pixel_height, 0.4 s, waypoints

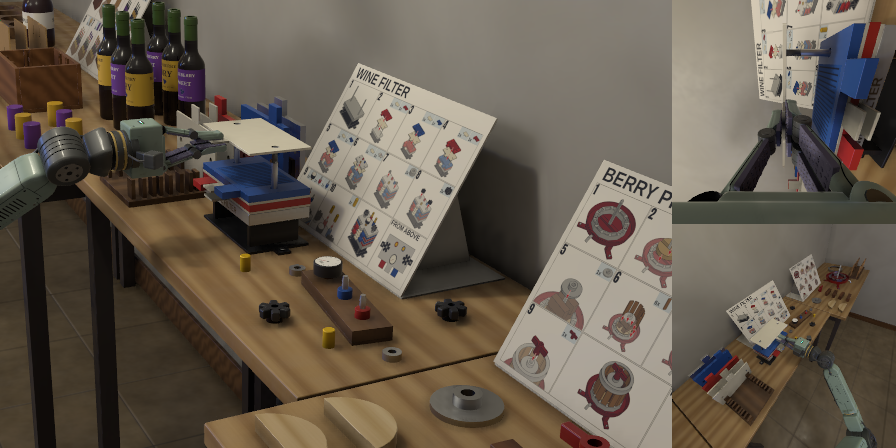R -188 484 1707, 88 0 47, 0 100 0, 3. Base. Camera 655, 1 34 94, 100 -3 0

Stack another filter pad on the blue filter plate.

R212145160500500500497 B500500500
